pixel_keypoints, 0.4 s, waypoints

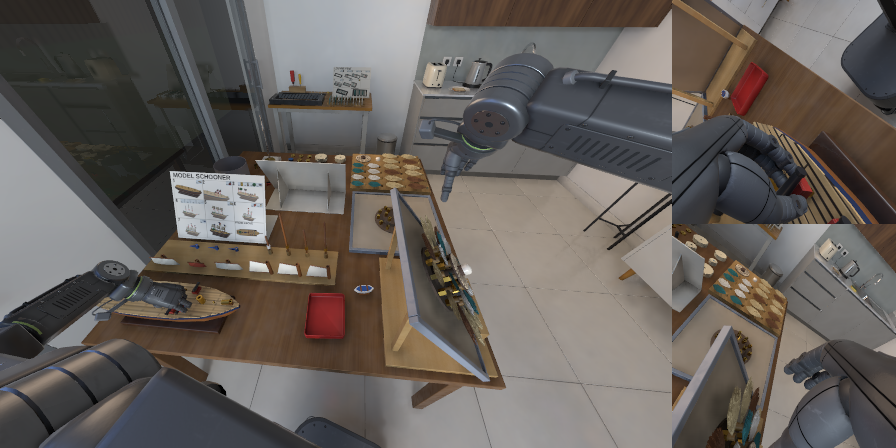R 221 -83 453, 0 72 69, 35 -65 68, 81, tips 13 -10 103, 18 89 104, 3 89 105, -11 90 102, -24 88 86. L -469 252 678, -5 55 83, -99 -12 2, 13, tips 13 -25 105, 20 -51 105, 6 -50 105, -8 -36 47, -18 -35 43. Base. Camera 1514, 0 -72 -69

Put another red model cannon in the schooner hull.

R632345500607458501608419500 L321608503343622504348623504t500482494i499506498m499510495r500500500l500500500 B500500500
